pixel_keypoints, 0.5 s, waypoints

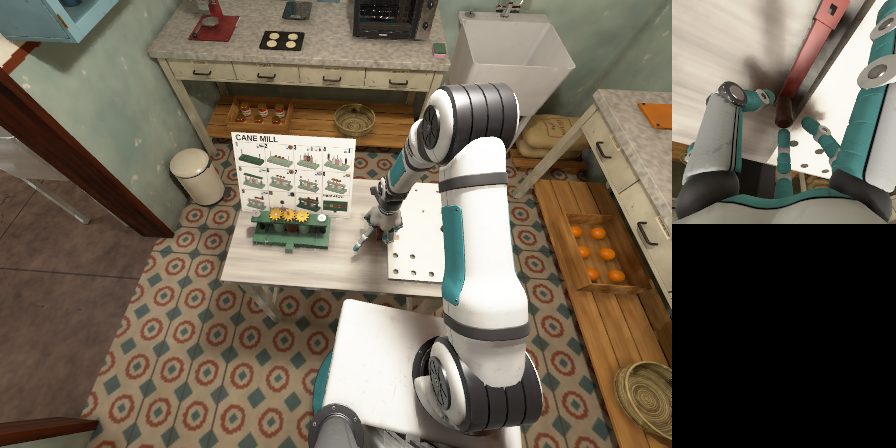R 160 26 1010, 0 50 87, 83 48 -28, 47, tips 0 -32 146, 112 -37 129, 19 26 146, -18 25 147, -112 -37 129. Base. Camera 926, 0 -50 -87

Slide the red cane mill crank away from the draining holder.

R549482499538504497550514502t500508500i500500500m495493500r506492500l500500500 B501499500
